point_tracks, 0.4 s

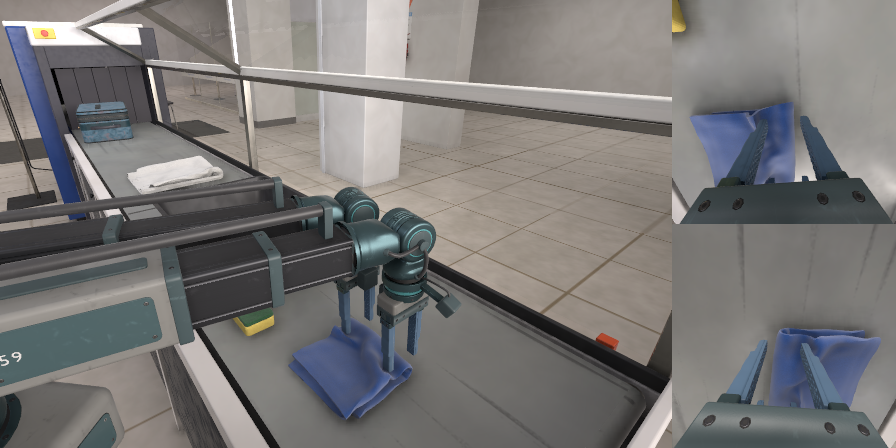R 113 229 661, 4 90 44, -79 29 -53, 48. L 43 189 747, 4 90 44, 79 -30 53, 47. Camera 529, -1 -91 -42
0: (402.2, 298.2, 0.608)
1: (413.0, 344.9, 0.679)
2: (385.4, 363.7, 0.643)
10: (355.6, 267.6, 0.694)
11: (369.4, 311.6, 0.765)
12: (343.4, 326.5, 0.729)

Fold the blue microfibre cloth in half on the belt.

0: (402.1, 292.5, 0.604)
1: (413.1, 340.0, 0.675)
2: (385.3, 358.7, 0.638)
10: (355.7, 262.5, 0.689)
11: (369.7, 307.3, 0.760)
12: (343.5, 322.1, 0.724)
